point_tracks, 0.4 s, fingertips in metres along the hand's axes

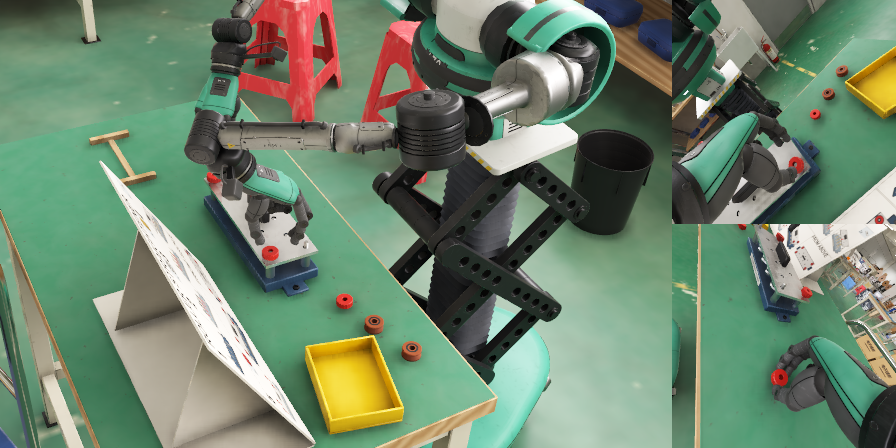R -221 -163 1853, -5 78 62, -20 60 -77, 19, tips 15 30 124, 24 65 125, 6 63 125, -10 40 64, -21 39 58. L -96 20 1484, -5 78 62, -96 14 -25, 39, tips 13 -21 124, 24 -75 125, 7 -76 125, -10 -41 63, -22 -40 56. Base. Camera 1053, 5 -78 -62
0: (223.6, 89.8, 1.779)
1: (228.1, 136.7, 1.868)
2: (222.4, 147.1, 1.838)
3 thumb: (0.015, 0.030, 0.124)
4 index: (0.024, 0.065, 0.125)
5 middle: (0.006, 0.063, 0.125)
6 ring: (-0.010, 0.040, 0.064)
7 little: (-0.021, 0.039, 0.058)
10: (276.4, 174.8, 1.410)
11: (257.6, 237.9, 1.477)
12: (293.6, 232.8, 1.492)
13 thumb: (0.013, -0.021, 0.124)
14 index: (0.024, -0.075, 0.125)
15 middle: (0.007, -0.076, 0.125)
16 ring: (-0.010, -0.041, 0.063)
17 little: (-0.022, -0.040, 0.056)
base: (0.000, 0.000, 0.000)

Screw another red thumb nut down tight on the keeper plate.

0: (223.8, 83.5, 1.770)
1: (226.4, 133.2, 1.853)
2: (224.7, 139.2, 1.836)
3 thumb: (0.017, 0.048, 0.118)
4 index: (0.022, 0.055, 0.122)
5 middle: (0.006, 0.053, 0.121)
6 ring: (-0.010, 0.040, 0.060)
7 little: (-0.020, 0.039, 0.054)
10: (287.8, 177.4, 1.405)
11: (271.5, 243.9, 1.466)
12: (301.5, 232.5, 1.492)
13 thumb: (0.015, -0.021, 0.125)
14 index: (0.024, -0.072, 0.125)
15 middle: (0.006, -0.073, 0.125)
16 ring: (-0.010, -0.041, 0.065)
17 little: (-0.021, -0.040, 0.059)
base: (0.000, 0.000, -0.001)
